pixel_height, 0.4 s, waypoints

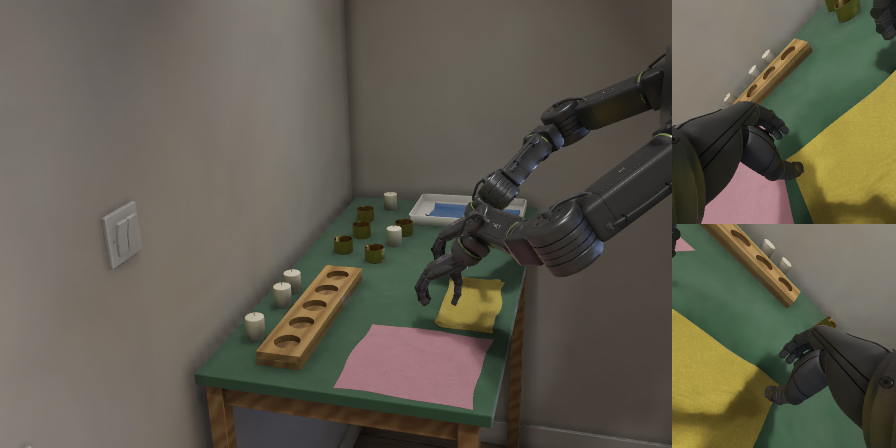R 238 699 1595, -1 100 0, -95 -1 32, 43, tips 13 12 104, 18 67 105, 3 67 105, -10 67 102, -24 69 92. L 186 699 1411, -1 100 1, 95 1 -32, 43, tips 13 -11 104, 18 -67 105, 4 -67 105, -11 -68 102, -23 -69 92. Base. Camera 749, -2 35 94, 100 5 0

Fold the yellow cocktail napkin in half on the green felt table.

R446276012500500500501t500501500m500500500r500500500l500499500 L435312015500500499501t500501500i500500500m500499500l500500500 B500500500
